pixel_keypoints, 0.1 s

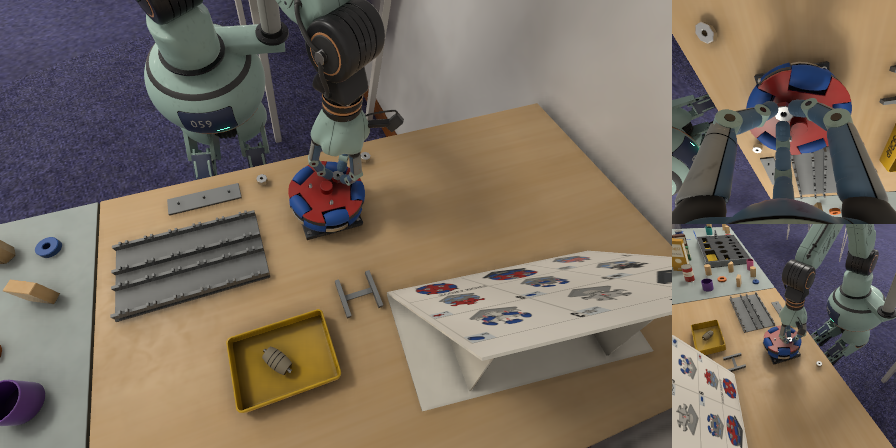R 4 -99 611, -3 50 87, -38 80 -47, 17, tips 0 -16 147, 15 6 147, -16 7 148. Base. Camera 572, 3 -50 -86

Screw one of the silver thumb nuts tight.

R504351504506418495497426512t500502499i496502499m501498499 B500500500
